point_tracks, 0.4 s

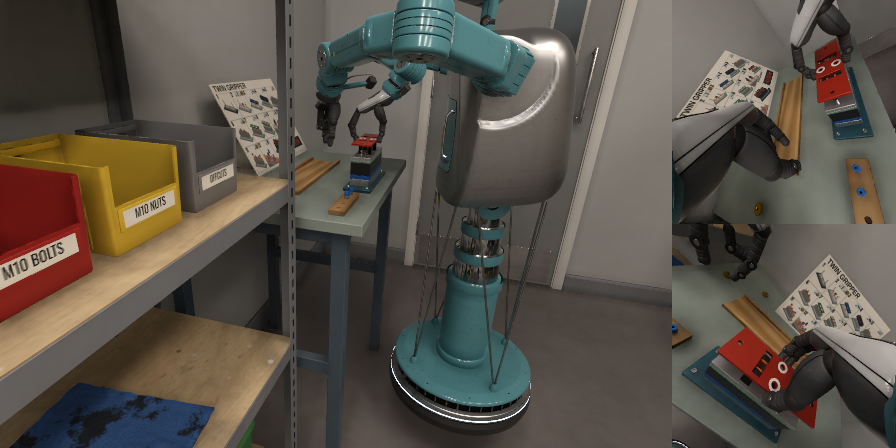R 93 -253 1235, -2 93 38, -96 -12 24, 52, tips 15 13 124, 24 80 125, 7 80 125. L -21 -218 1084, -2 93 36, 30 35 -89, 15, tips 15 -26 125, 15 -68 126, 6 -43 74. Base. Camera 1210, 3 -93 -37
0: (369.0, 94.2, 1.190)
1: (378.8, 137.7, 1.227)
2: (354.9, 135.9, 1.244)
3: (0.015, 0.013, 0.124)
4: (0.024, 0.080, 0.125)
5: (0.007, 0.080, 0.125)
10: (327.7, 89.5, 1.042)
11: (328.9, 139.4, 1.069)
12: (325.0, 137.1, 1.100)
13: (0.015, -0.026, 0.125)
14: (0.015, -0.068, 0.126)
15: (0.006, -0.043, 0.074)
base: (0.000, 0.000, 0.000)

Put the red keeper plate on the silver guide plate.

0: (369.2, 96.9, 1.193)
1: (376.4, 140.0, 1.231)
2: (357.6, 138.6, 1.245)
3: (0.017, 0.023, 0.123)
4: (0.023, 0.075, 0.125)
5: (0.006, 0.075, 0.124)
14: (0.015, -0.069, 0.126)
15: (0.006, -0.044, 0.075)
